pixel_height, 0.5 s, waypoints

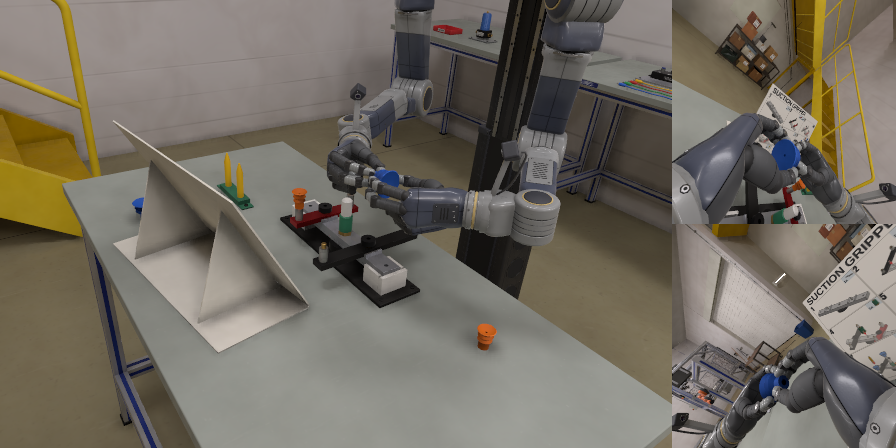R 80 386 843, 56 0 -83, -83 0 -56, 12, tips 14 30 124, 23 56 125, 6 59 126, -10 43 56, -22 42 51. L 102 388 820, -59 7 80, 80 0 60, 36, tips 15 -22 124, 24 -72 125, 6 -74 125, -10 -40 61, -21 -39 55. Base. Camera 635, 2 50 87, 100 -5 0

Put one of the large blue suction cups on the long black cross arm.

R372174249500500500506t500497500i500503500m500503500r500500500l500500500 L386182246500500500485t501482496i499511498m500508498r500499496l500499497 B500500500
